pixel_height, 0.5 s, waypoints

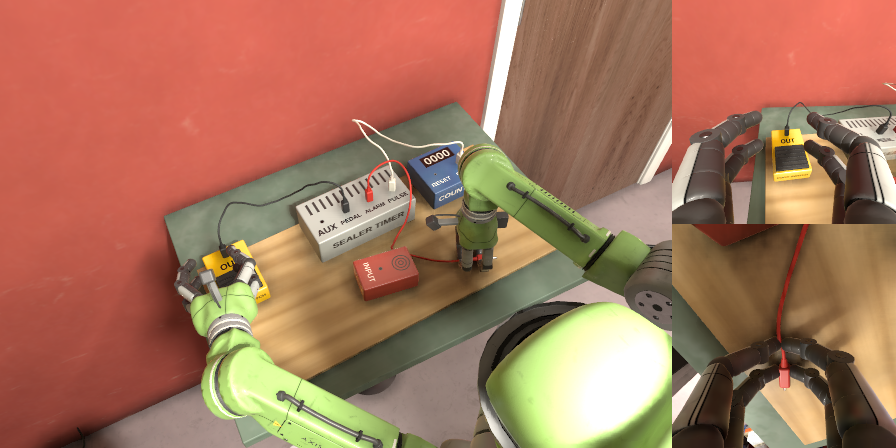R 191 936 604, 3 100 0, -1 0 100, 0, tips 19 -9 143, 18 5 141, -18 12 144, -18 -12 144. L -254 746 484, -32 32 89, 94 0 34, 49, tips 18 33 147, 18 -32 147, -18 -33 147, -18 32 147. Base. Camera 956, -6 80 60, 100 8 0

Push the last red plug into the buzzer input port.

R467248056501501510500t500521489i500474484m500465479r500535479 L214267210500500500501t500500500i500500500m500500500r500500500 B500500500
